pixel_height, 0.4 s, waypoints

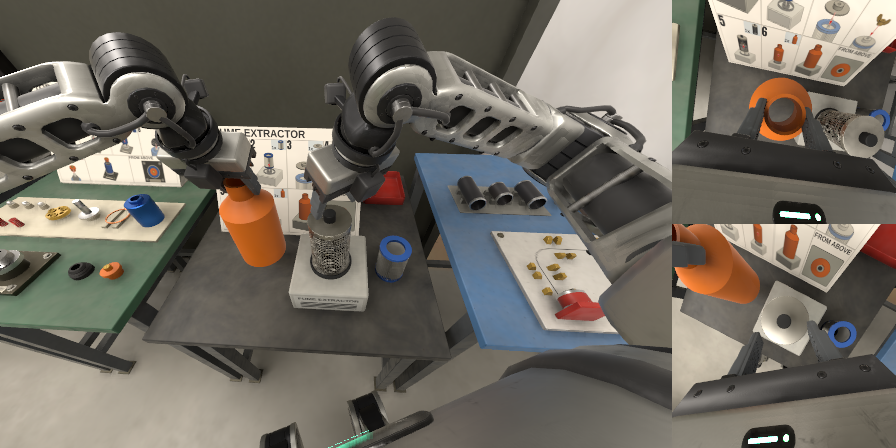R -1 246 282, -22 93 31, 81 0 59, 63. L -176 252 332, 4 90 43, 100 0 -9, 48. Base. Head -17 47. Camera 522, 0 73 69, 100 0 0

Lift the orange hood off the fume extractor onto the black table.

R335201277500500500500 L250214198500500500490 B500500500
